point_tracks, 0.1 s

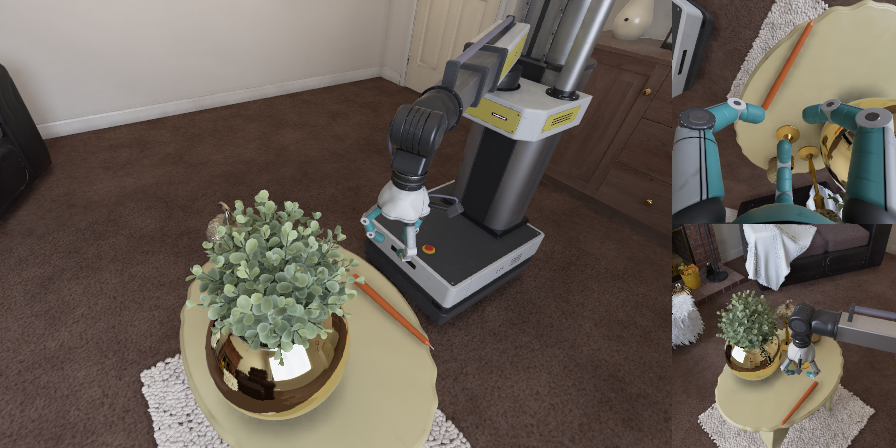R 119 42 732, -4 77 64, -76 39 -52, 46, tips 0 -31 133, 27 15 133, -27 15 133. Camera 1198, 5 -77 -64
0: (404.1, 195.0, 0.656)
1: (405.1, 237.4, 0.749)
2: (383.0, 251.1, 0.715)
3: (0.000, -0.031, 0.133)
4: (0.027, 0.015, 0.133)
5: (-0.027, 0.015, 0.133)

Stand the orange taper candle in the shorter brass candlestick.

0: (401.6, 207.4, 0.674)
1: (403.0, 247.3, 0.767)
2: (381.1, 261.2, 0.733)
4: (0.027, 0.015, 0.132)
5: (-0.027, 0.016, 0.133)
